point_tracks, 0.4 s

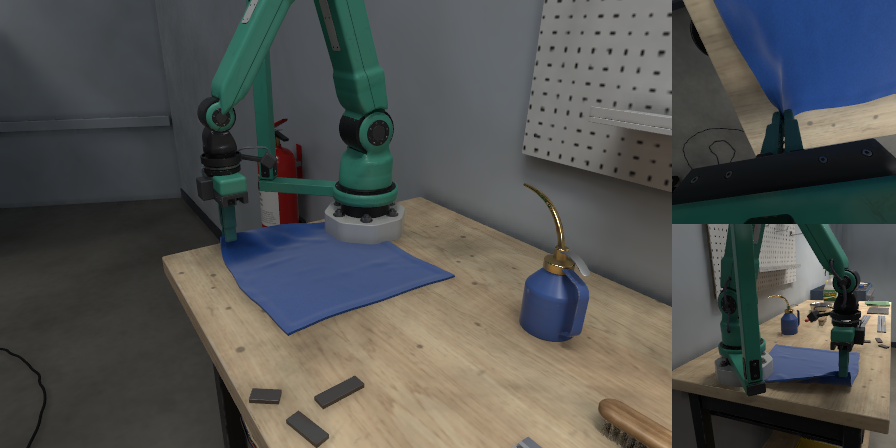R -199 18 883, 1 92 39, 52 33 -79, 4. Camera 415, -1 -92 -39
0: (221.7, 170.5, 0.837)
1: (226.1, 230.3, 0.893)
2: (230.5, 234.7, 0.874)

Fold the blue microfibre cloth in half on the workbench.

0: (227.6, 153.4, 0.789)
1: (232.2, 217.9, 0.844)
2: (236.6, 221.9, 0.827)
